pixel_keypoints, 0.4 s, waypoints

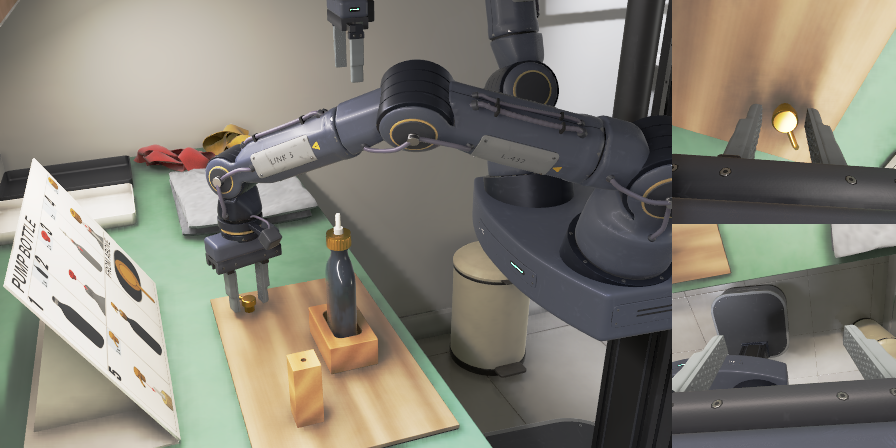R 22 -276 1243, 4 90 43, -22 -41 88, 110. L -142 122 1153, 4 90 43, -84 26 -47, 40. Base. Camera 633, -4 -90 -43

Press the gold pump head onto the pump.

R509160500521278500503254500 L406515501404617507421608495 B500500500
